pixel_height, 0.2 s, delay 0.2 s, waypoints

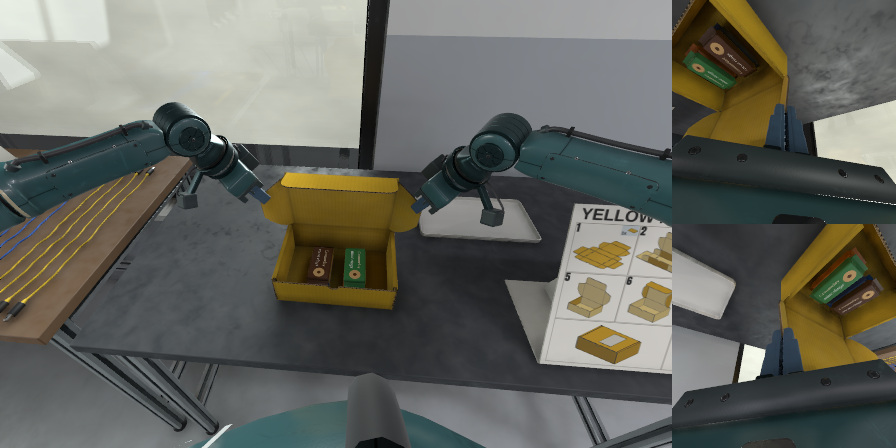R 165 375 456, -27 87 42, -73 11 -68, 2. L -150 374 484, 33 86 38, -62 -10 78, 2. Base. Head 6 43. Camera 575, 0 68 73, 100 0 0

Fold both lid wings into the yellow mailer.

R408210196501550507498 L269202197499450493498 B500500500 E499500
